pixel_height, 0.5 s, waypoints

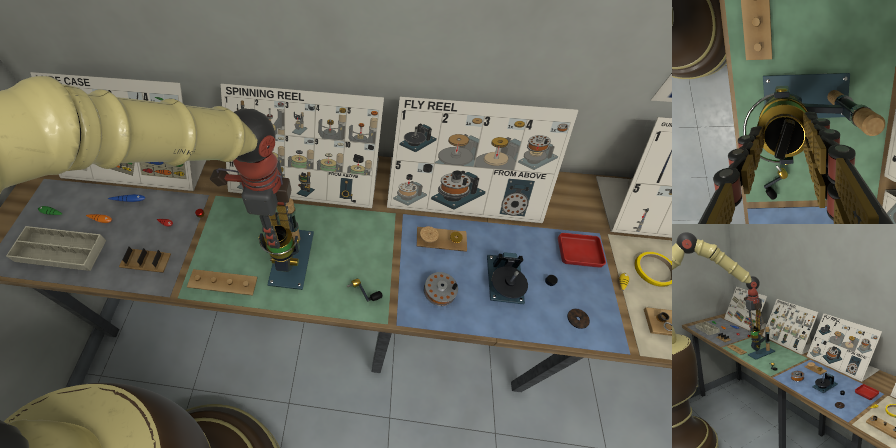R -144 725 457, 1 100 0, 12 0 99, 40. Base. Camera 932, -2 84 55, 100 2 0

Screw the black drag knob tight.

R276230206500494500491 B500501500
